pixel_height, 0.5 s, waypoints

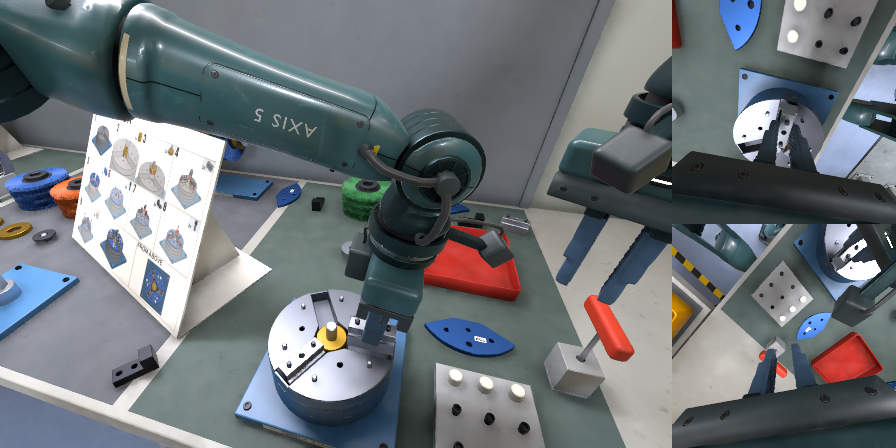R 229 197 200, 0 100 0, -70 0 71, 22. L 44 297 226, -13 99 3, -27 0 -96, 16. Base. Head 0 34. Camera 406, 0 57 82, 100 0 0

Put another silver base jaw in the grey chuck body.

R589278209 L372331097500500500485 B500500500
